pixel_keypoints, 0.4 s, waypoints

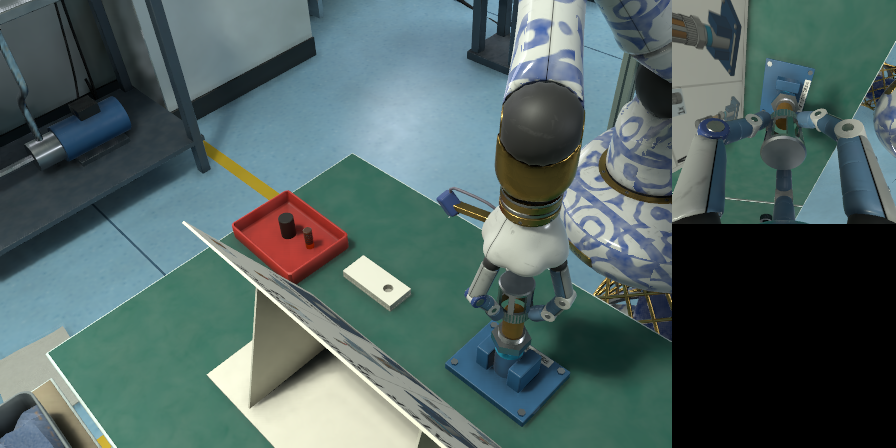R 207 90 771, 10 71 69, 91 -35 23, 33, tips 0 -25 145, 21 12 145, -20 12 145. Camera 1616, -10 -72 -69

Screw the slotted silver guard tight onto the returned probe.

R687535531663648530690630525t500517492i477488487m521488488
